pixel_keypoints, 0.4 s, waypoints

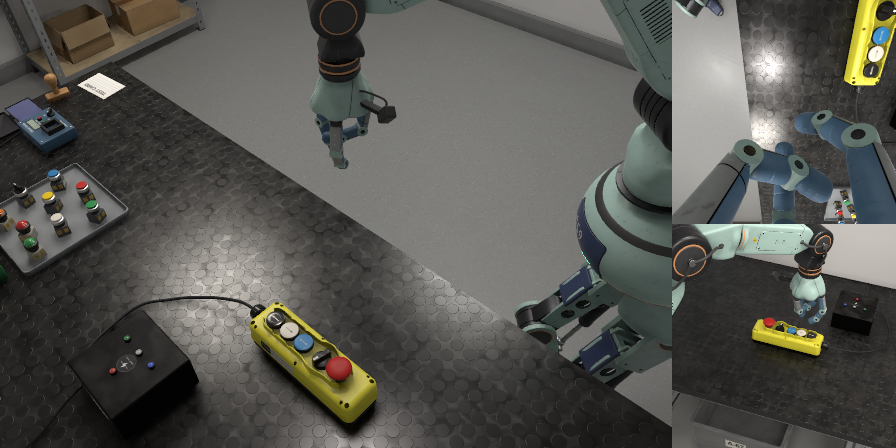R 16 -115 993, 7 69 72, -96 24 -14, 29, tips 0 28 102, 17 10 147, -17 10 147. Camera 947, -7 -69 -72

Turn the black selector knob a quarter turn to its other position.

R492388457510484449484474470t500500500i500500500m500500500
